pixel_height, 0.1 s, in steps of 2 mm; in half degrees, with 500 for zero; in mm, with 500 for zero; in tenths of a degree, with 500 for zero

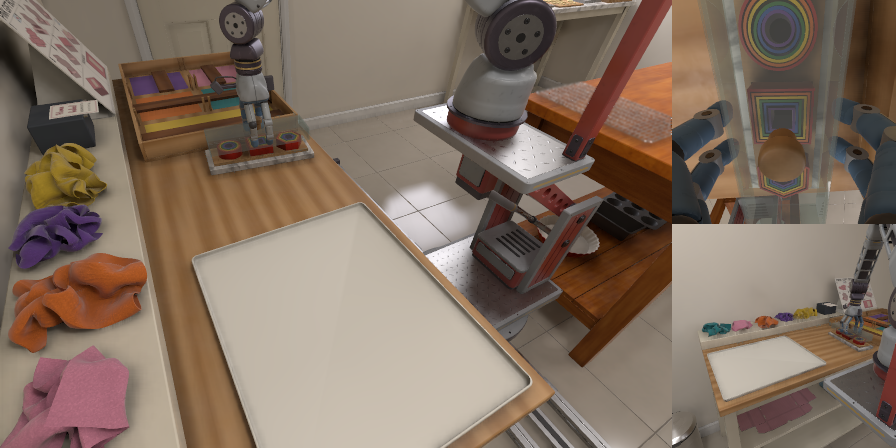R -183 447 843, 3 100 -3, -37 3 93, 77, tips 18 -48 147, 18 45 146, -18 45 146, -18 -48 147. Base. Camera 1359, 3 67 75, 100 -4 0

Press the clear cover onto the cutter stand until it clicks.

R256133453498500499485t500527496i500457489m500457489r500546489 B500500500
